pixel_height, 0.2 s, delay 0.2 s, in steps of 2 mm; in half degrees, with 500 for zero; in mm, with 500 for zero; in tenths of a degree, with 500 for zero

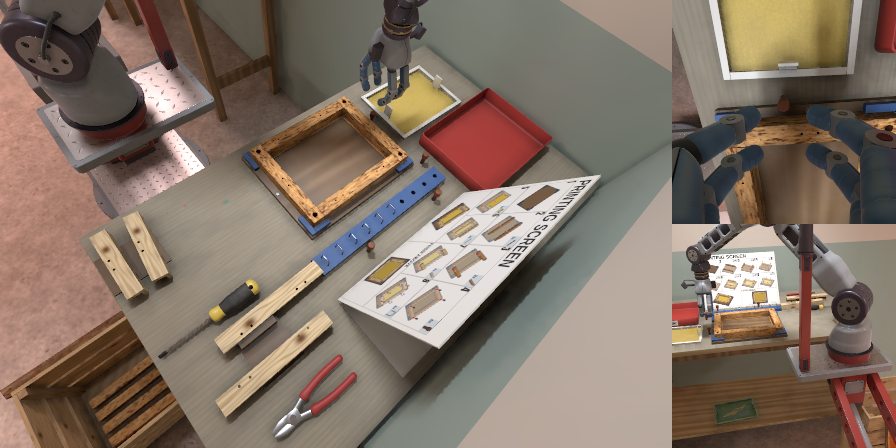R 162 569 633, 0 100 0, 62 0 -79, 37, tips 19 -26 147, 18 27 147, -18 27 147, -18 -26 146. Base. Camera 1505, 9 90 43, 100 -10 0

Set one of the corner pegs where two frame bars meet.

R379088468500496500501t499499500i500501500m500501500r500498500 B500500500
